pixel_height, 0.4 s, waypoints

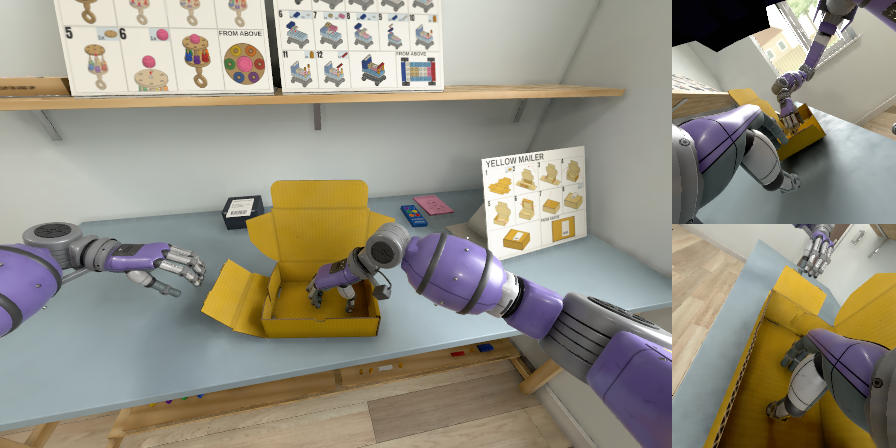R -10 462 321, 0 100 0, -98 0 22, 58, tips 15 8 124, 21 80 125, 4 81 125, -13 83 121. L -320 382 312, 52 86 5, -85 52 -8, 50, tips 15 -12 124, 21 -78 125, 4 -77 125, -12 -78 122. Base. Head -6 35. Camera 479, 0 58 82, 100 0 0

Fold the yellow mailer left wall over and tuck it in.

R331308005499500498499t500504501i500504501m500501501r500500500 L192291075500500497487t500493500i500506500m500506500r500506500 B500500500
